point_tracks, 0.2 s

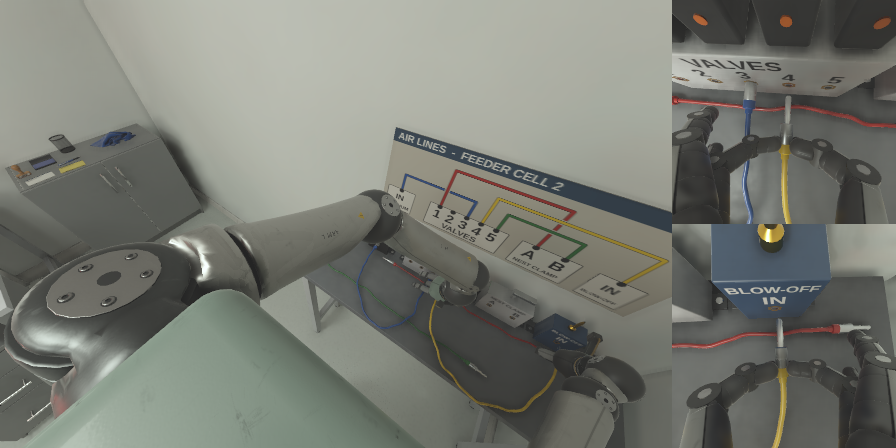R 629 393 662, 34 38 86, 79 38 -48, 7, tips 0 -15 129, 23 76 146, 0 10 131, -23 75 146. L 353 236 803, 19 30 93, 80 51 -33, 7, tips 0 15 129, 23 -77 145, 0 -10 132, -23 -78 145. Base. Camera 805, 0 -67 -74
0: (580.5, 368.1, 0.558)
1: (550.5, 358.3, 0.668)
2: (562.6, 364.6, 0.655)
3: (0.000, -0.015, 0.129)
4: (0.023, 0.076, 0.146)
5: (0.000, 0.010, 0.131)
6: (-0.023, 0.075, 0.146)
10: (446.5, 290.4, 0.691)
11: (441.3, 293.9, 0.798)
12: (433.9, 289.1, 0.807)
13: (0.000, 0.015, 0.129)
14: (0.023, -0.077, 0.145)
15: (0.000, -0.010, 0.132)
16: (-0.023, -0.078, 0.145)
base: (0.000, 0.000, 0.000)

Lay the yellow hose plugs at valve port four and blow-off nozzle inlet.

0: (579.5, 368.0, 0.561)
1: (551.4, 359.0, 0.669)
2: (560.2, 363.7, 0.659)
3: (0.000, -0.006, 0.124)
4: (0.023, 0.077, 0.145)
5: (0.000, -0.005, 0.121)
6: (-0.023, 0.077, 0.145)
10: (445.8, 291.0, 0.692)
11: (439.9, 293.8, 0.801)
12: (434.5, 290.3, 0.808)
13: (0.000, 0.005, 0.123)
14: (0.023, -0.074, 0.147)
15: (0.000, 0.007, 0.120)
16: (-0.023, -0.076, 0.146)
